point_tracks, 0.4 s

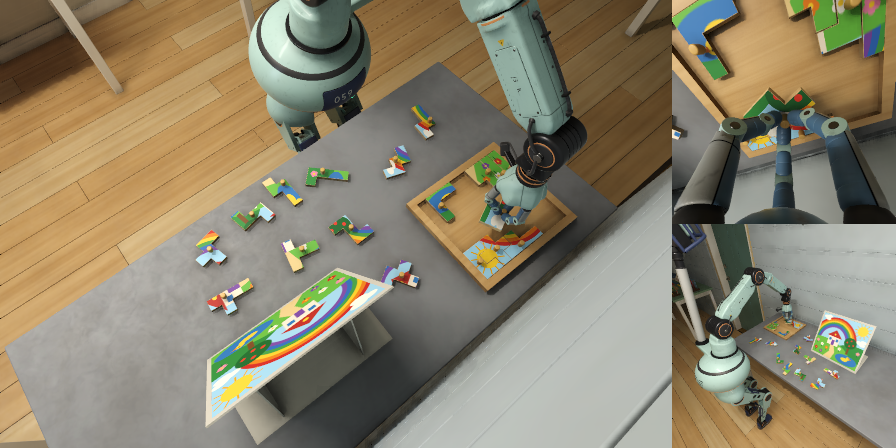R 371 -28 941, 2 43 90, 96 23 -13, 8, tips 0 -11 146, 11 7 146, -10 5 147. Base. Camera 932, -2 -42 -91
0: (523.9, 182.3, 0.833)
1: (496.9, 208.8, 0.943)
2: (509.6, 211.6, 0.939)
3: (0.000, -0.011, 0.146)
4: (0.011, 0.007, 0.146)
5: (-0.010, 0.005, 0.147)
base: (0.000, 0.000, 0.000)

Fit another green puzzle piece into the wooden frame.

0: (499.2, 199.2, 0.824)
1: (476.7, 222.9, 0.935)
2: (485.2, 227.2, 0.930)
3: (0.000, -0.007, 0.144)
4: (0.006, 0.004, 0.143)
5: (-0.003, 0.001, 0.143)
